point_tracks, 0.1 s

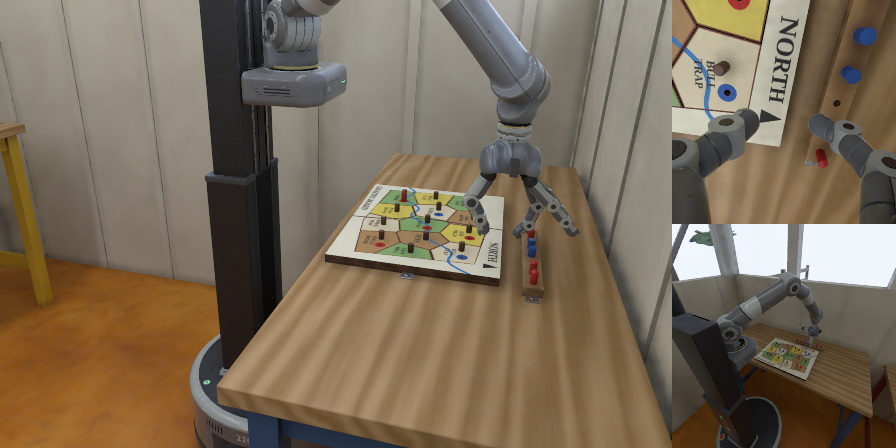R 328 3 1075, 0 92 39, 99 7 -15, 43, tips 0 -34 176, 30 125 157, 0 32 179, -30 125 157. Base. Camera 517, 1 -92 -39
0: (508.4, 166.3, 1.028)
1: (484.1, 223.5, 1.080)
2: (517.2, 225.8, 1.071)
3: (0.000, -0.034, 0.176)
4: (0.030, 0.125, 0.157)
5: (0.000, 0.032, 0.179)
6: (-0.030, 0.125, 0.157)
base: (0.000, 0.000, 0.000)

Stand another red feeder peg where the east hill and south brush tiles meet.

0: (526.5, 174.8, 0.990)
1: (499.5, 233.4, 1.043)
2: (536.2, 236.5, 1.030)
3: (0.000, -0.036, 0.176)
4: (0.030, 0.124, 0.157)
5: (0.000, 0.035, 0.178)
